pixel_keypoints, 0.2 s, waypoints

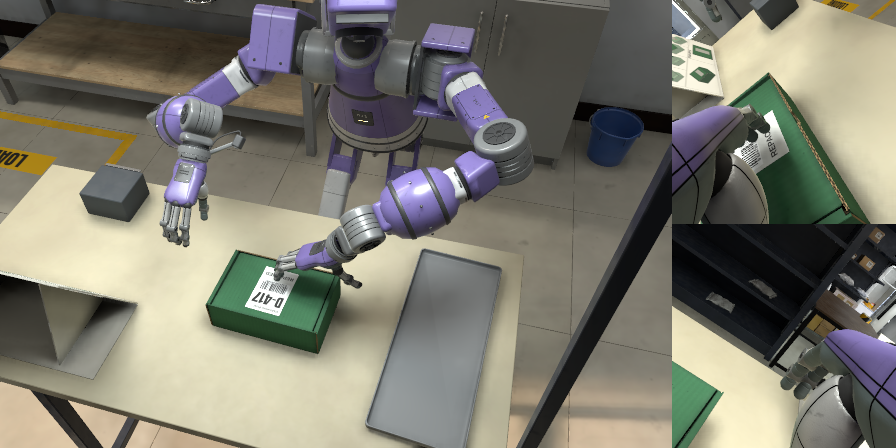R -292 7 1243, -3 81 59, -29 56 -78, 76, tips 15 1 124, 21 92 125, 4 92 125, -13 92 122. L -34 119 1272, 6 71 70, 95 17 -26, 96, tips 15 36 107, 21 -129 107, 4 -130 108, -12 -131 105. Base. Camera 1916, -2 -67 -74

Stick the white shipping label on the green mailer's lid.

R351429500370483502346525498t500500500i500500500m500500500r500500500 L469521504500588502451573503t500500500i500500500m500501500r500501500 B500500500
